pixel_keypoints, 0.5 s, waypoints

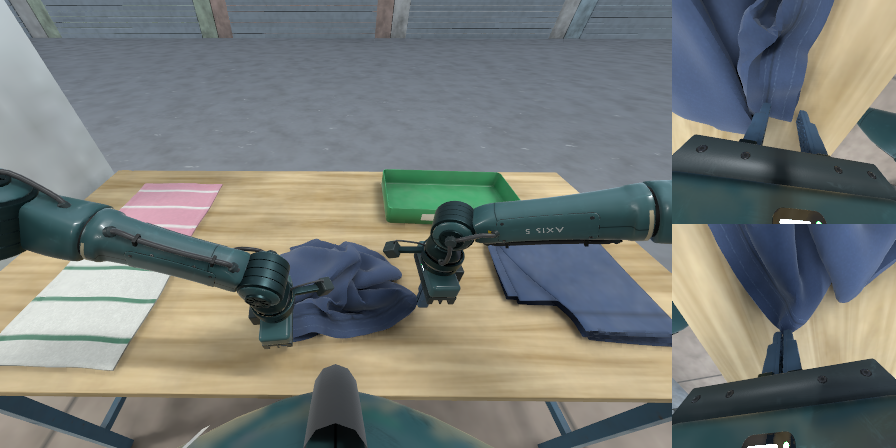R 180 157 555, -1 74 67, 1 -67 74, 2. L -99 208 532, 0 64 77, 9 77 -63, 38. Base. Head 0 42. Camera 1343, 0 -74 -67

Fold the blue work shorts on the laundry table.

R601556500586620496584603504 L440622516 B500500500
